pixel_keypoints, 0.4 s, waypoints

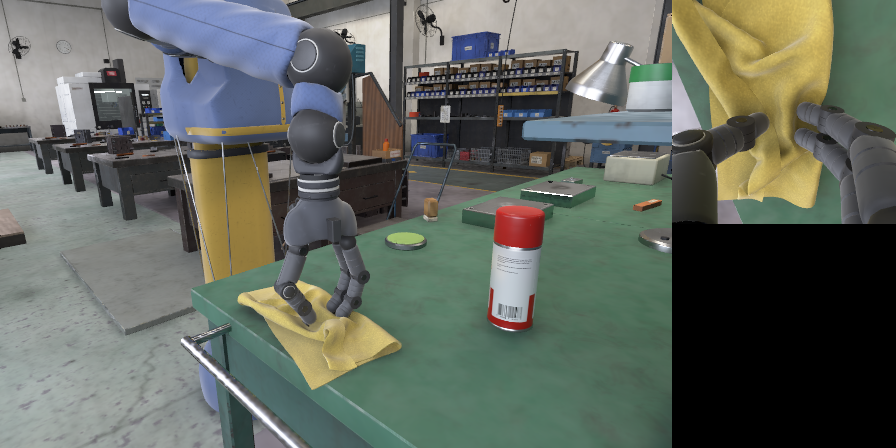R -18 130 642, 4 96 28, 87 -16 46, 27, tips 0 -27 175, 15 23 178, -15 23 178. Camera 1175, -3 -96 -28

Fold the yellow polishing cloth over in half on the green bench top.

R487513510465633494515611524t500478501i500525500m500524500
